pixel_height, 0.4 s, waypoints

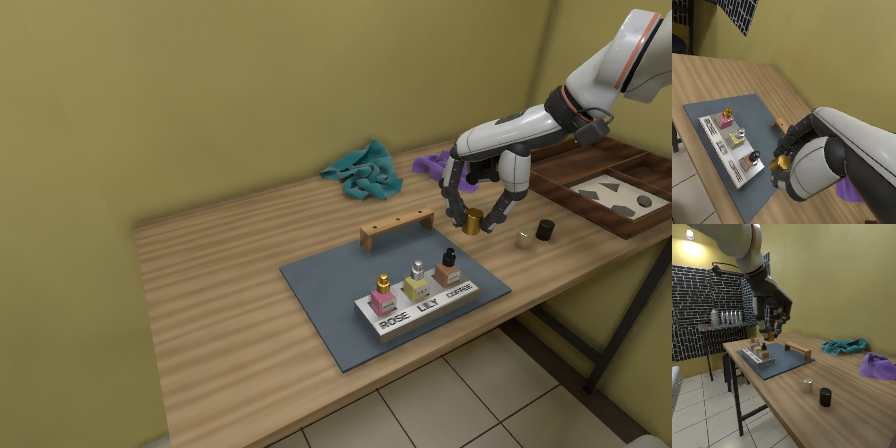R 215 369 530, -1 100 0, -80 -1 60, 19, tips 22 45 176, 34 86 178, 9 85 178, -15 61 79, -31 60 72. Camera 513, -2 58 82, 100 3 0

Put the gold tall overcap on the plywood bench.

R507219086500539499485t502517495i498489497m500494498r500501500l501500500
